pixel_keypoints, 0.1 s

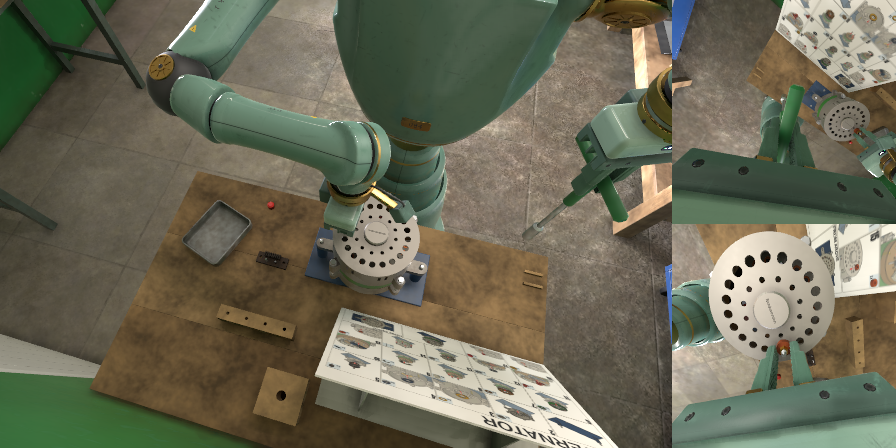R 21 -4 666, 0 41 91, -33 86 -39, 18. L 314 -50 466, 0 41 91, -99 11 -5, 14. Base. Camera 1574, 0 -41 -91

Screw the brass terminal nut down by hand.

R514445500509481500512510499 L832339498746439500761436498 B500500500
